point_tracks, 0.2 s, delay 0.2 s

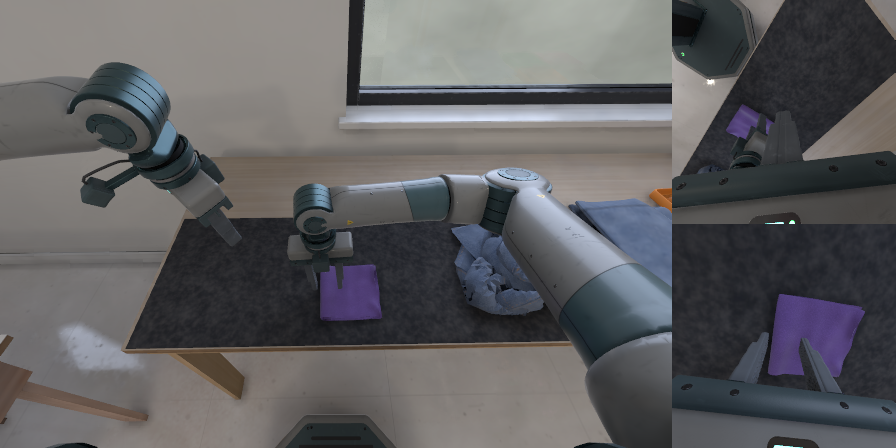R -21 144 681, 7 66 75, 100 -7 -3, 50. L -190 23 507, 12 55 82, -73 -51 45, 0. Base. Head 0 49. Camera 653, 0 -66 -75
0: (321.1, 253.8, 0.590)
1: (312.0, 282.9, 0.682)
2: (340.5, 281.1, 0.680)
10: (195.1, 193.2, 0.408)
11: (227.5, 232.7, 0.511)
12: (233.7, 238.5, 0.502)
base: (0.000, 0.000, 0.000)
head: (0.000, 0.851)

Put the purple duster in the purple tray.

0: (320.5, 255.0, 0.591)
1: (311.5, 283.7, 0.682)
2: (339.9, 282.0, 0.680)
10: (192.8, 191.5, 0.406)
11: (225.8, 231.2, 0.510)
12: (232.0, 237.3, 0.501)
